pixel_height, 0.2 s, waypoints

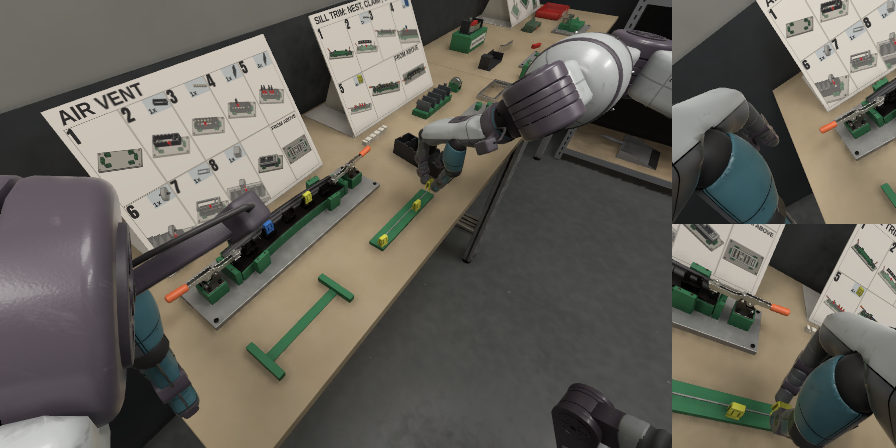R 193 434 547, -5 100 6, -57 -8 82, 0, tips 21 44 153, 24 70 155, 8 54 84. L -187 309 139, 0 100 0, 78 0 -63, 83, tips 21 14 152, 22 -126 154, 9 -54 93. Camera 493, 0 72 70, 100 0 0

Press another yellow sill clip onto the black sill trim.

R427177065500499500500t501513496i502487495m500500497 L138346184500500500499t500500500i500497499m500500500
